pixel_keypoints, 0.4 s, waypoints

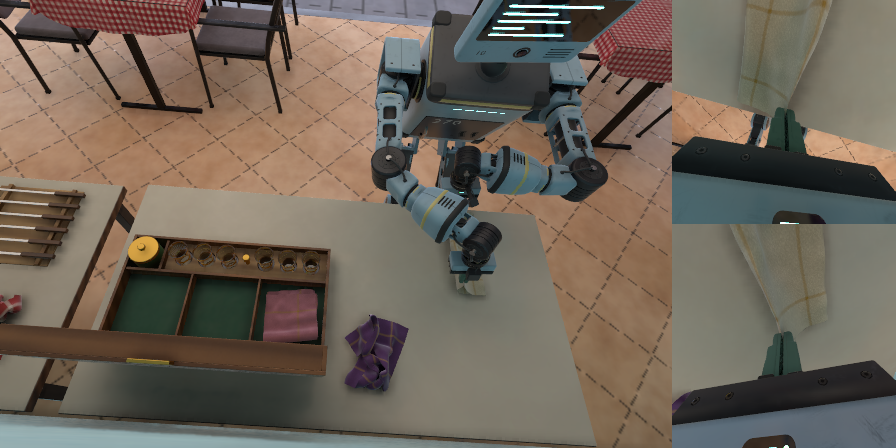R 372 159 1028, 8 56 82, 99 0 -10, 2. L 384 -56 1153, 9 55 83, -99 0 10, 2. Base. Camera 1022, 6 -50 -86

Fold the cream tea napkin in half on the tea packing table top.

R620555522612583519617584519 L611444520604478517608478518 B500500500
